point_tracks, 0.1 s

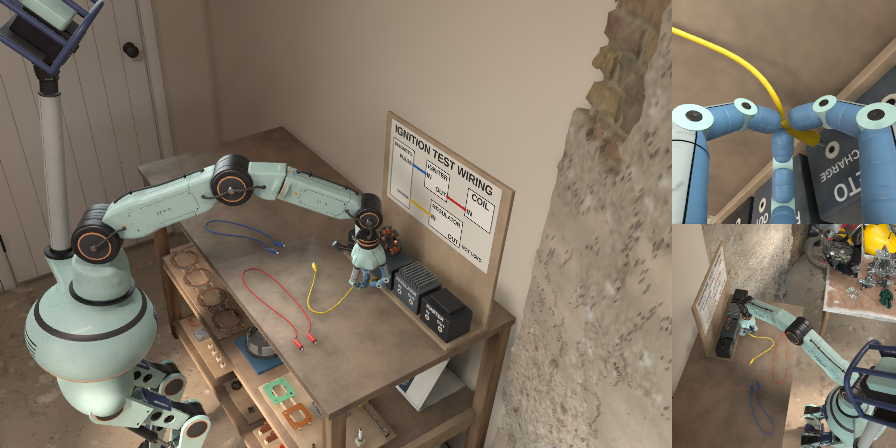R 90 169 1850, 3 79 61, 79 -40 48, 9, tips 0 -11 132, 12 6 133, -11 5 133. Base. Camera 1258, 1 -81 -59
0: (367.5, 250.6, 1.777)
1: (363.6, 286.1, 1.843)
2: (371.5, 281.6, 1.856)
3: (0.000, -0.011, 0.132)
4: (0.012, 0.006, 0.133)
5: (-0.011, 0.005, 0.133)
base: (0.000, 0.000, 0.000)

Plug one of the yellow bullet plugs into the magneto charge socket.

0: (368.2, 250.6, 1.777)
1: (365.5, 285.3, 1.845)
2: (371.0, 282.1, 1.855)
3: (0.000, -0.009, 0.130)
4: (0.007, 0.003, 0.129)
5: (-0.006, 0.003, 0.130)
